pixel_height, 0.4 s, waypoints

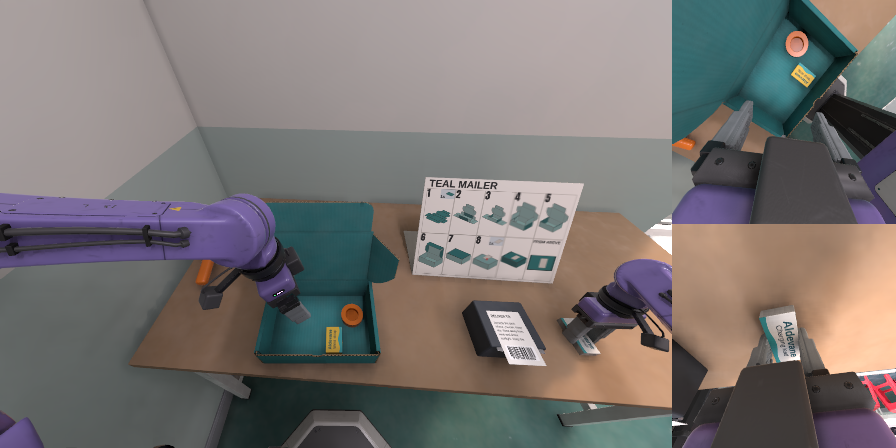R 615 597 202, -1 98 -18, 100 1 -4, 39. L -83 405 214, 19 98 9, 44 0 -90, 85. Base. Head 1 45. Camera 614, 0 70 71, 100 0 0

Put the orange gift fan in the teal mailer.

R579335017501500500490 L240270235485472527500 B500500500 E500500
